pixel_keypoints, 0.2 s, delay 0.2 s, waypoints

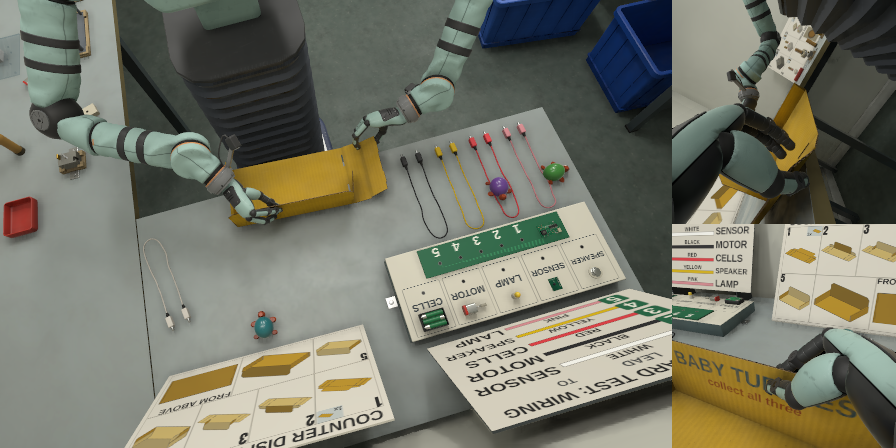R -131 -33 841, 75 11 66, 19 91 -37, 0, tips 15 35 103, 18 43 106, 3 42 105. L 69 -194 934, -35 61 71, 89 -2 46, 26, tips 12 -19 105, 18 -58 106, 4 -58 105. Base. Camera 853, -6 -33 -94

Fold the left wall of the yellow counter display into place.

R390465511440469512441485510t504536475i497472482m501487492 L533317484532379491517381505t501497499i500501500m500501500 B500500500
